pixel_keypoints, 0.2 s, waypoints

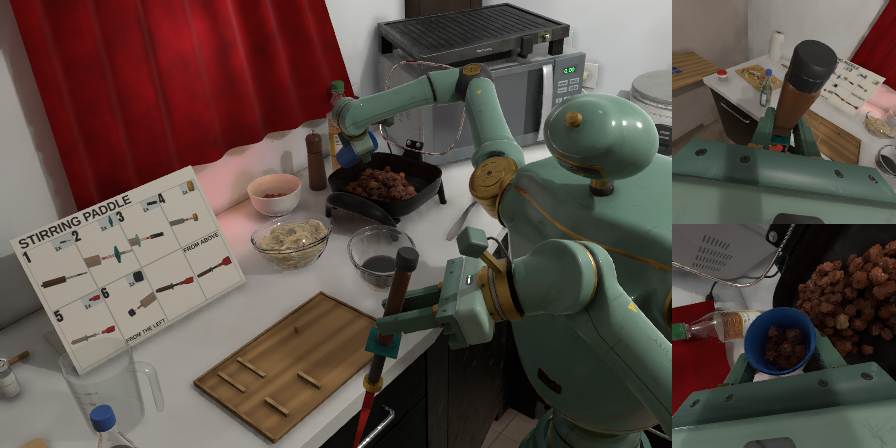R 65 -205 1751, 14 23 96, 40 88 -27, 67. L 66 109 788, -87 25 42, 25 -51 82, 26. Base. Camera 1801, -8 -86 -51

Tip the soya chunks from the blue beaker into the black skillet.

R521361502521363501528403505 L650603500555626486552642513 B500500500
